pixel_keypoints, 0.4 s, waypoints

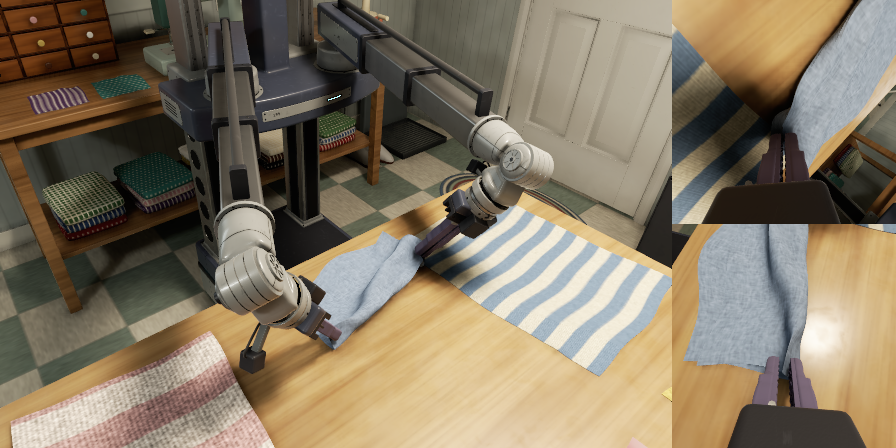R -11 160 769, 36 40 84, 76 40 -52, 10. L 160 46 924, -55 56 62, -84 -32 -44, 2. Camera 1417, 1 -80 -60

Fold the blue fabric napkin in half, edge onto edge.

R464629493486649499508671489 L633479500581532499592539502
